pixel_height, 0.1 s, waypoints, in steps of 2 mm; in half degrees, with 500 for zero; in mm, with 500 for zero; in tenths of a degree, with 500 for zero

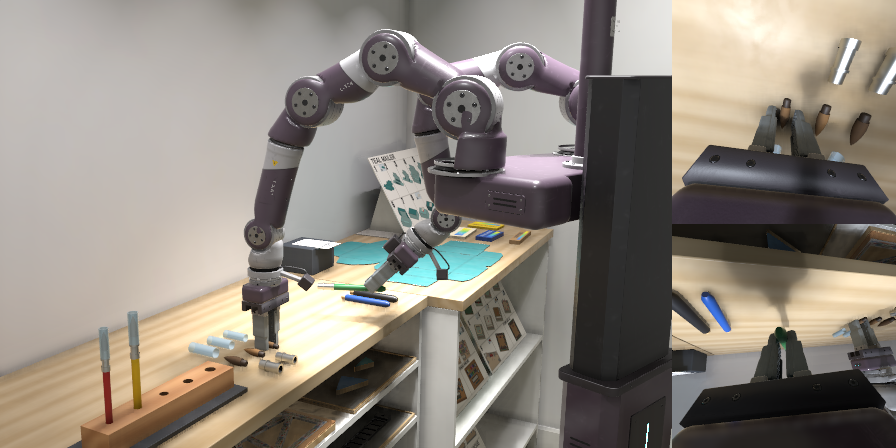R 81 454 1562, -69 71 12, -16 0 -99, 12. L -138 523 1390, 0 100 1, -50 1 -87, 24. Base. Camera 1396, 0 20 98, 100 0 0

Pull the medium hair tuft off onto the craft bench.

R371283471500501500488 L265333444500500500500 B501500500
